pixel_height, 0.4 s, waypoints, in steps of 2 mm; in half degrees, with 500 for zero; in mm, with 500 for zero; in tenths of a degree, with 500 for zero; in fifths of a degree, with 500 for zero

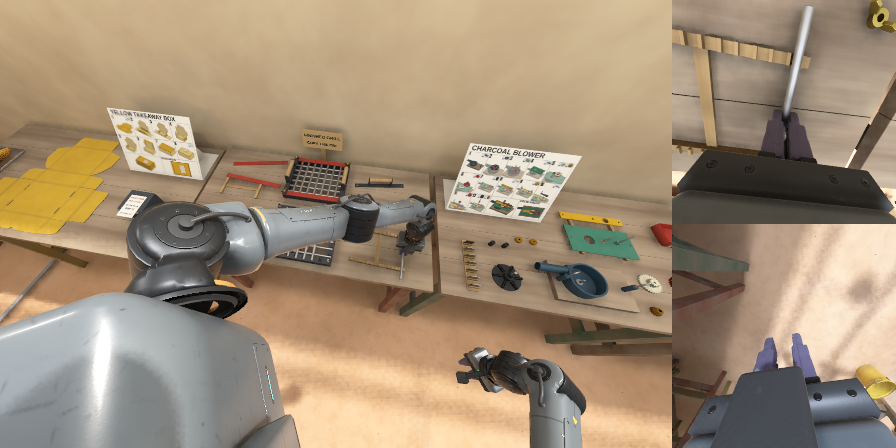R 414 835 -39, 0 100 0, 37 0 -93, 24. L 282 866 368, 0 100 1, 97 0 -23, 9. Base. Head 68 60. Camera 1710, 0 87 50, 100 0 0

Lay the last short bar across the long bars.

R467366437500500500500 L404249425500500499491 B500500500
